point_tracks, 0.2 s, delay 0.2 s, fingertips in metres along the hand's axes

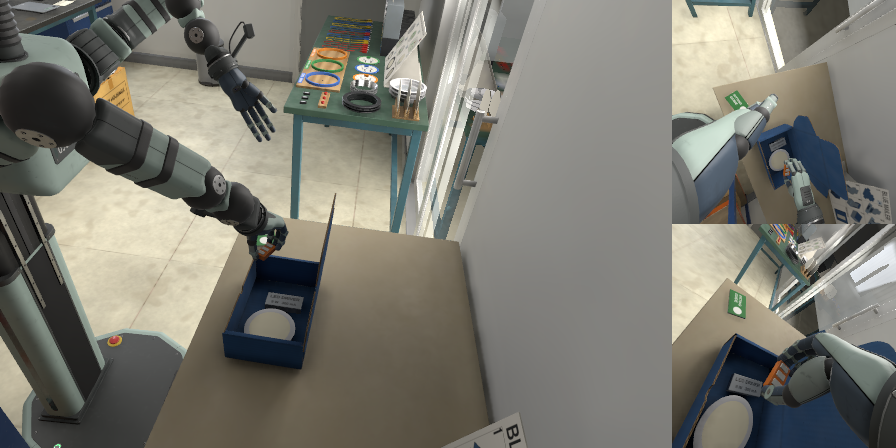R -148 49 911, -9 77 63, 50 -51 70, 37, tips 12 14 105, 17 64 105, 3 64 105, -10 58 102. L -149 -229 932, 60 69 -40, -11 -42 -90, 25, tips 46 -87 62, 23 -120 81, 4 -129 86, -15 -122 82. Base. Camera 1628, 9 -78 -62
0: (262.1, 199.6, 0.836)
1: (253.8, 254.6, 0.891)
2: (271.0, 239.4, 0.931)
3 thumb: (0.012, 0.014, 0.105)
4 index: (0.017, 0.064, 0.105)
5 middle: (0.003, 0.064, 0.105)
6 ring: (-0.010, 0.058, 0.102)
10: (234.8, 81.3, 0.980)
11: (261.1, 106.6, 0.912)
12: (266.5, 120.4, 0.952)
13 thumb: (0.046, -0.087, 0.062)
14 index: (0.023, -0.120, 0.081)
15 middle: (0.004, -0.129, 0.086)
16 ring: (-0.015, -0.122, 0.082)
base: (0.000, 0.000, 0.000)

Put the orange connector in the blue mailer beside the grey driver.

0: (257.3, 212.6, 0.882)
1: (254.4, 263.3, 0.940)
2: (261.5, 250.4, 0.973)
3 thumb: (0.014, 0.029, 0.102)
4 index: (0.017, 0.054, 0.103)
5 middle: (0.003, 0.059, 0.104)
14 index: (0.022, -0.120, 0.082)
